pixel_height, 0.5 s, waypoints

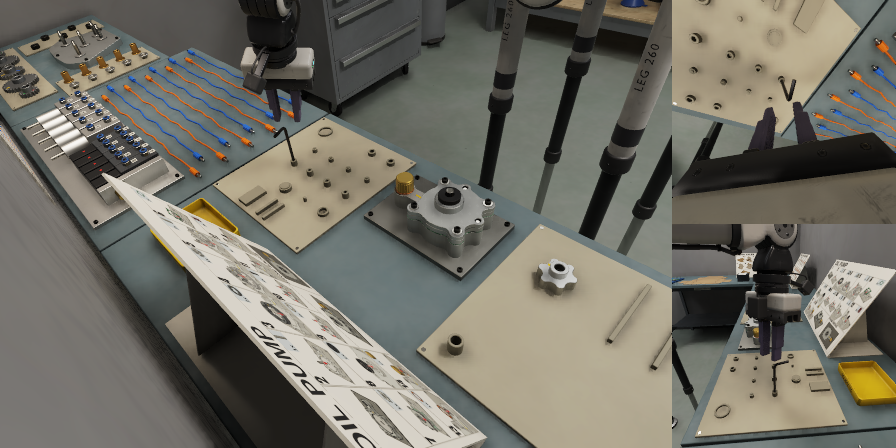R -140 408 693, -8 98 20, -99 -10 8, 26. Base. Camera 527, -9 71 70, 99 13 0

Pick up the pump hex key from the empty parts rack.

R280112121476547496500
